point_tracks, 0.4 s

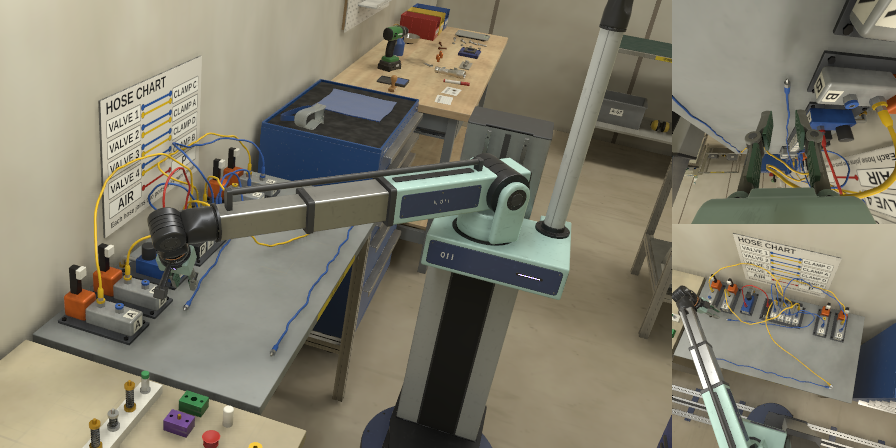R -352 134 1635, -2 54 84, -98 -17 8, 29. Base. Camera 1020, 12 -88 -46
0: (174.8, 254.9, 1.534)
1: (193.8, 282.5, 1.633)
2: (173.3, 278.7, 1.637)
base: (0.000, 0.000, 0.000)

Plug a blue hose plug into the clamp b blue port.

0: (175.6, 263.7, 1.572)
1: (194.1, 290.3, 1.671)
2: (174.2, 286.5, 1.675)
